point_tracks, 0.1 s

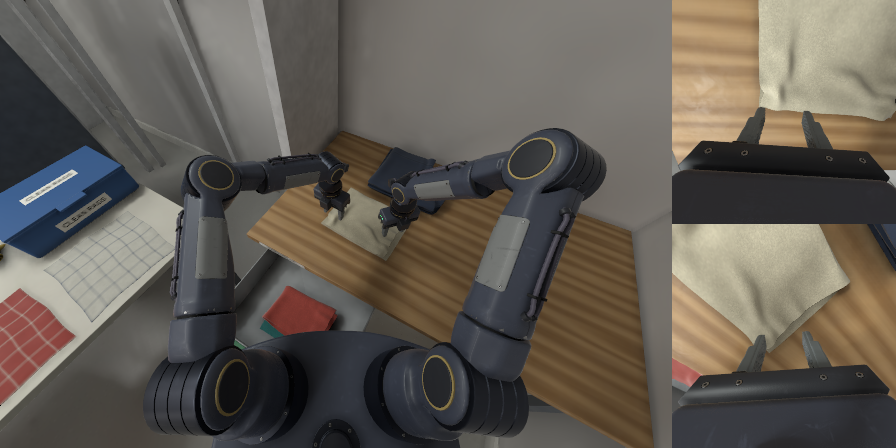R 189 21 842, 1 51 86, 96 -25 14, 50. L -8 -40 885, 5 51 86, 83 46 -32, 51. Base. Head 0 55. Camera 1592, 0 -57 -82
0: (399.5, 209.3, 0.739)
1: (382.1, 232.1, 0.837)
2: (401.7, 226.7, 0.847)
10: (330.4, 190.2, 0.782)
11: (341.2, 216.2, 0.874)
12: (324.4, 207.1, 0.897)
base: (0.000, 0.000, 0.000)
head: (-0.001, 0.959)

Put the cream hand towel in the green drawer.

0: (401.5, 205.1, 0.743)
1: (384.5, 230.2, 0.838)
2: (402.6, 222.0, 0.854)
10: (332.2, 189.9, 0.778)
11: (342.6, 216.3, 0.869)
12: (325.7, 207.1, 0.892)
head: (0.001, 0.960)
